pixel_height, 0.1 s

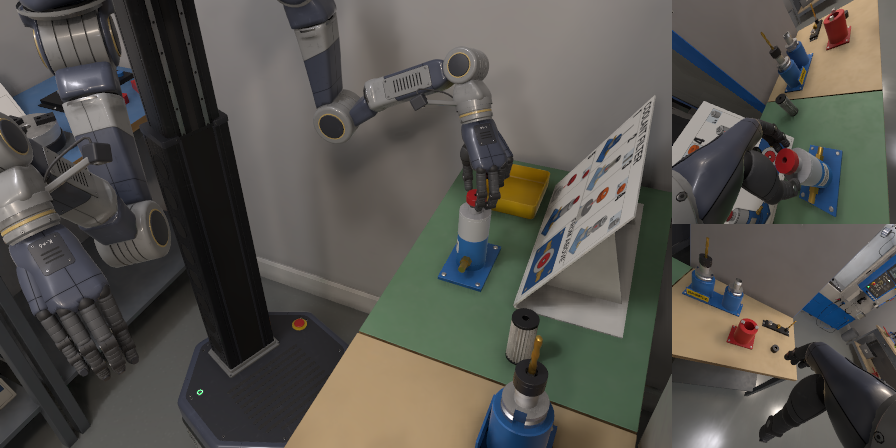R -312 508 456, 0 100 0, 65 0 -76, 96, tips 15 -12 123, 21 106 124, 4 106 125, -13 107 122, -28 104 102. L 217 661 885, 0 100 1, -25 -1 97, 48, tips 15 -15 124, 24 -78 125, 6 -78 125, -10 -40 65, -22 -40 58. Base. Camera 838, -5 63 78, 100 7 0

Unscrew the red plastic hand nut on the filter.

R104328329500500500500 L475193177499549500499t500500500i500499500m500500500r500500501l500500501 B500500500
